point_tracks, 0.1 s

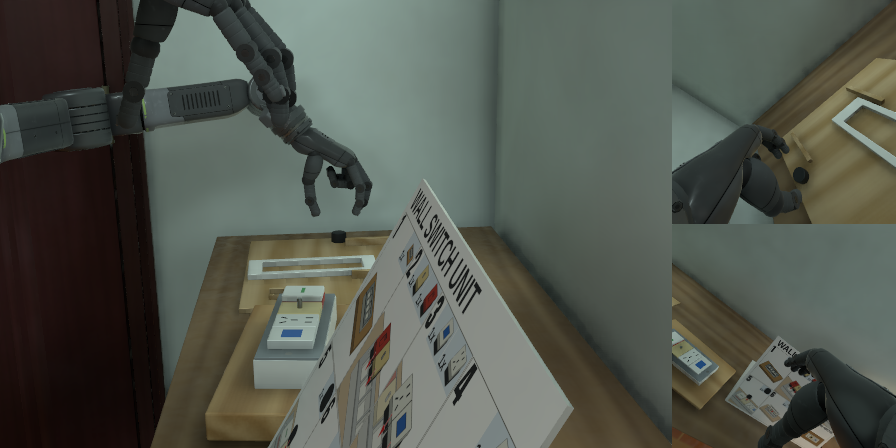R -103 -88 683, 2 97 26, 100 -4 4, 96, tips 15 -12 123, 21 106 124, 4 106 125, -13 107 122, -28 104 102. L 0 -27 1478, 7 97 23, -100 5 8, 53, tips 15 -13 124, 24 -80 125, 6 -81 125, -10 -41 66, -21 -39 60. Base. Camera 422, -3 -97 -26
0: (192.5, -52.3, 0.652)
1: (127.3, 112.0, 0.680)
2: (277.7, 107.4, 0.685)
3: (0.015, -0.012, 0.123)
4: (0.021, 0.106, 0.124)
5: (0.004, 0.106, 0.125)
6: (-0.013, 0.107, 0.122)
7: (-0.028, 0.104, 0.102)
10: (330.1, 135.6, 1.451)
11: (313.7, 207.8, 1.481)
12: (356.9, 205.4, 1.475)
13: (0.015, -0.013, 0.124)
14: (0.024, -0.080, 0.125)
15: (0.006, -0.081, 0.125)
16: (-0.010, -0.041, 0.066)
17: (-0.021, -0.039, 0.060)
base: (0.000, 0.000, 0.000)

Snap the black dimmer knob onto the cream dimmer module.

0: (192.7, -52.1, 0.652)
1: (127.7, 112.2, 0.681)
2: (278.0, 107.5, 0.685)
10: (331.4, 149.2, 1.455)
11: (317.4, 220.9, 1.486)
12: (356.1, 218.8, 1.479)
13: (0.015, -0.017, 0.124)
14: (0.024, -0.076, 0.125)
15: (0.006, -0.076, 0.125)
17: (-0.021, -0.039, 0.059)
